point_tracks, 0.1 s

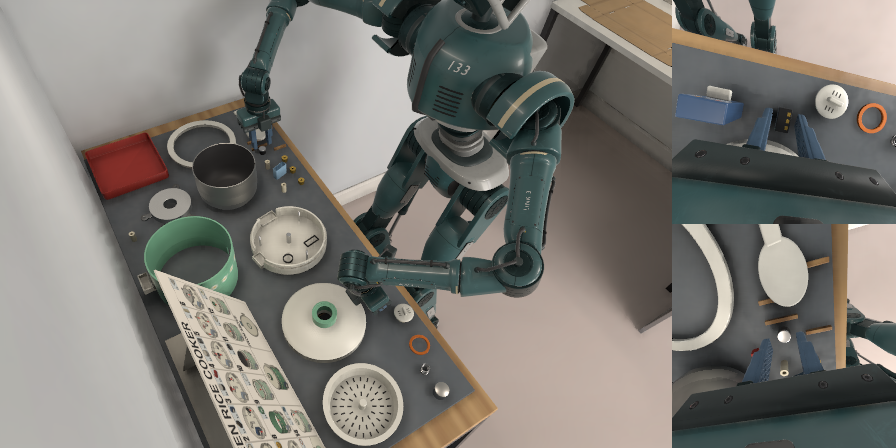R -215 -238 1421, -5 61 79, 85 -39 35, 34. L 94 176 1151, 28 42 87, 51 70 -50, 32. Base. Camera 1046, 5 -61 -79
0: (257.2, 107.7, 1.326)
1: (251.9, 143.8, 1.412)
2: (269.0, 137.6, 1.431)
10: (363.6, 282.1, 1.047)
11: (381.5, 306.9, 1.138)
12: (369.1, 289.6, 1.164)
base: (0.000, 0.000, 0.000)

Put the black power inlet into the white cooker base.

10: (363.6, 282.1, 1.047)
11: (377.6, 301.6, 1.146)
12: (372.8, 294.8, 1.156)
